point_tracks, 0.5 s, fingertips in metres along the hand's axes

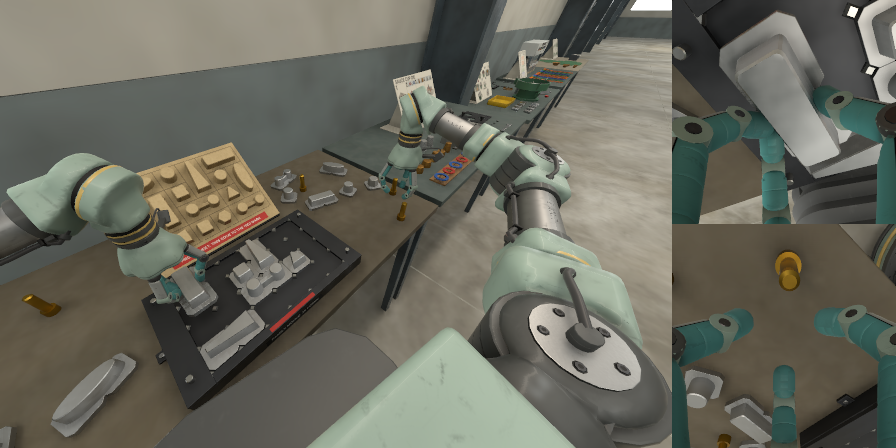R 196 -109 707, 0 73 69, -58 56 -59, 49, tips 0 -33 146, 28 16 146, -28 16 146. L -313 127 459, 0 72 69, 68 -50 53, 24, tips 0 30 147, 5 -14 140, -6 -14 141. Base. Camera 493, 0 -73 -69
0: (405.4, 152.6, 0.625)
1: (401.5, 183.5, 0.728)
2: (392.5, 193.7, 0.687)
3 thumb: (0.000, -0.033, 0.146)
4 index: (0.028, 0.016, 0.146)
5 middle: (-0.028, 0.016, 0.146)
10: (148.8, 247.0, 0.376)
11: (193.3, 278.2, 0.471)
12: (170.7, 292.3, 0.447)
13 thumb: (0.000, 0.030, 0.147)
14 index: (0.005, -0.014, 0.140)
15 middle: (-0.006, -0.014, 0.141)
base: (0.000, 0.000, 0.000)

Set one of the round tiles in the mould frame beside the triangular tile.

0: (406.3, 153.1, 0.630)
1: (402.3, 183.8, 0.732)
2: (393.5, 193.9, 0.691)
4 index: (0.027, 0.016, 0.146)
10: (152.3, 244.8, 0.378)
11: (192.1, 278.7, 0.468)
12: (177.2, 288.0, 0.452)
13 thumb: (0.000, -0.005, 0.128)
14 index: (-0.011, 0.008, 0.123)
15 middle: (0.011, 0.007, 0.123)
base: (0.019, -0.099, 0.235)
